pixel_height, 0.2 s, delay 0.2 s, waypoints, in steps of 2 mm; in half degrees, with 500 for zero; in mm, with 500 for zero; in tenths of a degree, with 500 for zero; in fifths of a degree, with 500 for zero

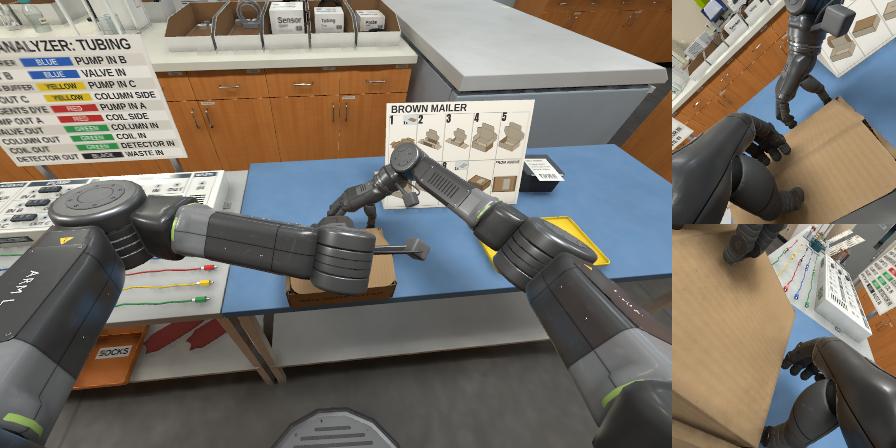R 42 534 469, -10 99 -7, -99 -11 -6, 73, tips 15 3 125, 21 91 125, 4 91 125, -12 91 121, -27 92 108. L 11 443 316, -1 99 14, 9 14 -99, 41, tips 15 -19 125, 21 -75 126, 4 -75 125, -13 -76 121, -27 -77 110. Base. Head -3 46. Camera 1397, 0 74 67, 100 0 0

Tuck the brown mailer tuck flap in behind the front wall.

R351230429500500500501t500501500i500499500m500500500r500500500l500500500 L341255477500500500501t499501500i500499499m500499500r500500500l500498500 B500500500 E499500
